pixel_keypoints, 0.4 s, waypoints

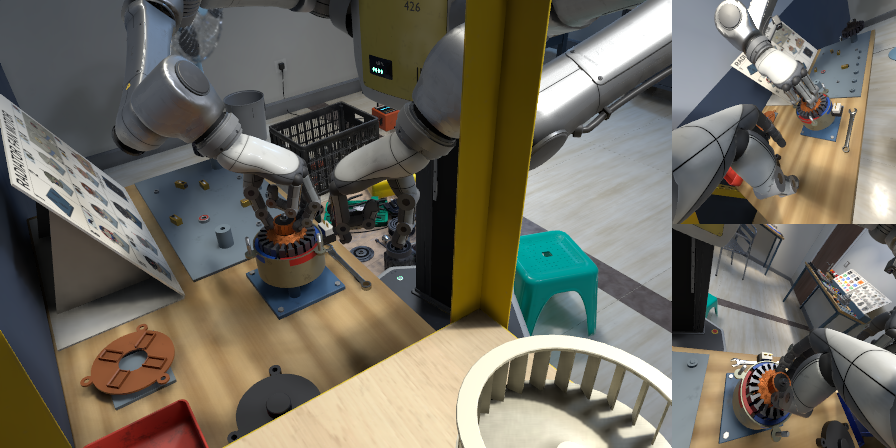R -75 -7 793, 8 82 57, 100 -5 -7, 25, tips 15 28 134, 26 70 135, 7 70 135, -11 47 60. L 44 13 662, 8 82 56, 98 4 -20, 31, tips 13 -18 134, 16 -83 135, 7 -47 80, -11 -44 71. Base. Camera 553, -8 -82 -56

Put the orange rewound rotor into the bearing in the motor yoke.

R436386504438496503458494504t501529490i498485495m499485494r500500500 L529382500553514501516512499t500500500i500500500m499501500r500501499
